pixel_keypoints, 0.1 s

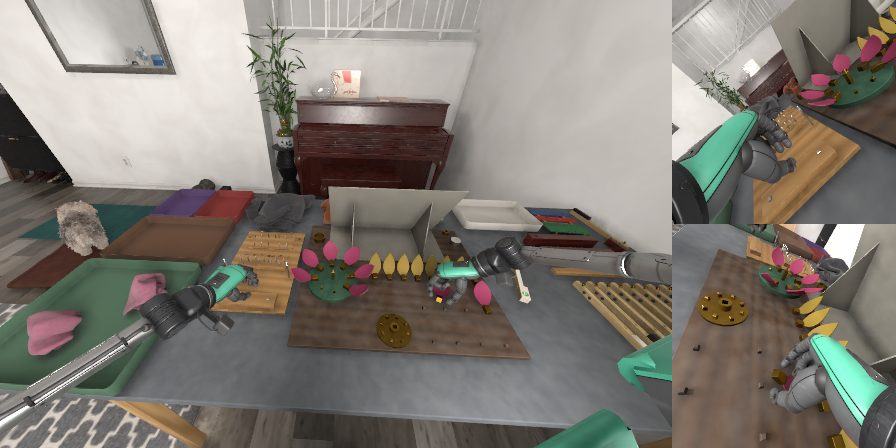R 306 214 658, -14 89 44, -86 -33 39, 21, tips 15 22 124, 15 73 125, 7 44 74, -10 40 66, -21 39 59. L -235 177 612, 13 49 86, -32 84 -44, 15, tips 15 -31 125, 21 -62 126, 4 -62 126, -12 -62 122, -28 -65 109. Base. Camera 591, 2 -80 -60

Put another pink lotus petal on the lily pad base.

R618558500608611503597603497t500506500i500495500m500500499r500500500l500500500 L390576500411602503416588497t500500500i500500500m500500500 B500500500
